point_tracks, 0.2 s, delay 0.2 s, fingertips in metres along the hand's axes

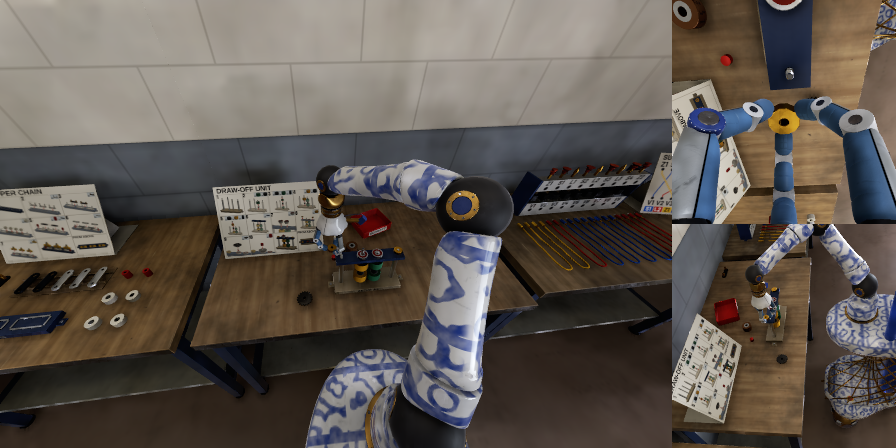R -11 75 731, 0 73 68, -47 60 -64, 24, tips 0 -19 146, 16 10 146, -19 11 146. Base. Camera 1622, 0 -73 -68
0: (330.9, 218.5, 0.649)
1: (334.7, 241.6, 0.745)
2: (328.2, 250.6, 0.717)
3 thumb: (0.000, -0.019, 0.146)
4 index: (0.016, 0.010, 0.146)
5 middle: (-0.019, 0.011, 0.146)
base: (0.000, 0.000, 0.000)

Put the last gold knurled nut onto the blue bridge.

0: (341.1, 221.2, 0.652)
1: (340.4, 244.9, 0.744)
2: (340.6, 251.7, 0.723)
3 thumb: (0.000, -0.010, 0.142)
4 index: (0.004, 0.003, 0.140)
5 middle: (-0.007, 0.004, 0.140)
